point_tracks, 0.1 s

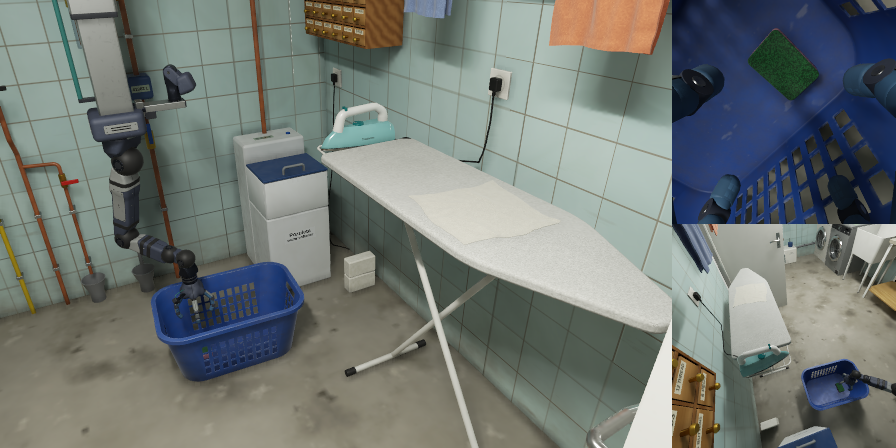R -569 355 2008, 3 88 47, -36 -43 83, 106, tips 0 -61 146, 61 0 147, 0 61 146, -60 0 146. Base. Camera 1466, -2 -88 -47
0: (190.4, 286.0, 1.952)
1: (197.2, 319.4, 1.956)
2: (193.3, 301.7, 2.061)
3: (0.000, -0.061, 0.146)
4: (0.061, 0.000, 0.147)
5: (0.000, 0.061, 0.146)
6: (-0.060, 0.000, 0.146)
base: (0.000, 0.000, 0.000)

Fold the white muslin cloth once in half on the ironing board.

0: (190.1, 275.7, 1.926)
1: (196.9, 309.6, 1.930)
2: (192.9, 292.1, 2.034)
4: (0.060, 0.000, 0.147)
